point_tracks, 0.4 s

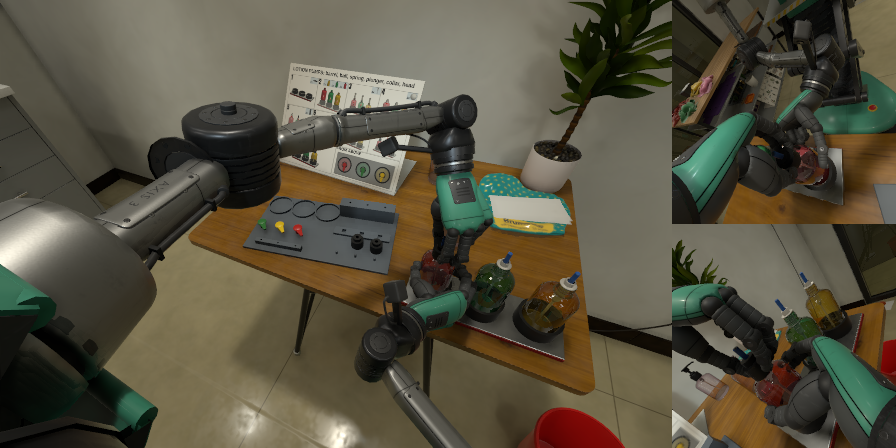R 194 84 559, 19 -50 84, 98 9 -17, 54, tips 15 8 124, 24 77 126, 6 78 125, -10 44 55, -22 42 51. L 189 46 524, 6 71 70, -14 -69 71, 20, tips 15 -28 124, 24 -63 125, 7 -63 125, -10 -42 56, -21 -41 51. Base. Head 27 39. Camera 1303, -5 -70 -71
0: (446.2, 316.7, 0.457)
1: (417.8, 265.5, 0.565)
2: (458.9, 270.1, 0.552)
3: (0.015, 0.008, 0.124)
4: (0.024, 0.077, 0.126)
5: (0.006, 0.078, 0.125)
6: (-0.010, 0.044, 0.055)
7: (-0.022, 0.042, 0.051)
10: (457.1, 196.1, 0.440)
11: (437.6, 240.8, 0.538)
12: (446.5, 257.7, 0.510)
13: (0.015, -0.028, 0.124)
14: (0.024, -0.063, 0.125)
15: (0.007, -0.063, 0.125)
16: (-0.010, -0.042, 0.056)
17: (-0.021, -0.041, 0.051)
base: (0.000, 0.000, 0.000)
head: (0.470, 0.679)

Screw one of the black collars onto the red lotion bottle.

0: (446.6, 317.9, 0.456)
1: (422.0, 266.8, 0.562)
2: (455.0, 270.4, 0.552)
3: (0.016, 0.024, 0.123)
4: (0.022, 0.071, 0.125)
5: (0.006, 0.072, 0.123)
7: (-0.021, 0.041, 0.051)
10: (457.7, 195.5, 0.440)
11: (439.7, 242.9, 0.533)
12: (443.7, 254.4, 0.514)
13: (0.013, -0.038, 0.122)
14: (0.023, -0.053, 0.123)
15: (0.006, -0.058, 0.124)
16: (-0.010, -0.043, 0.056)
17: (-0.021, -0.042, 0.051)
